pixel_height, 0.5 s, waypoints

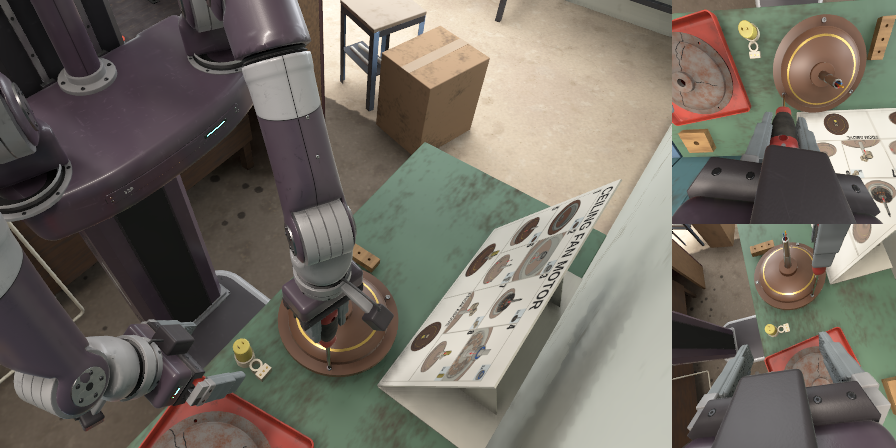R -174 660 272, 39 82 42, 73 0 -68, 94. L -17 665 324, 0 100 0, 79 0 62, 33. Base. Camera 865, 0 80 60, 100 0 0

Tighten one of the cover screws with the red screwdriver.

R207355205500500500500 L323320204500500500490 B500500500
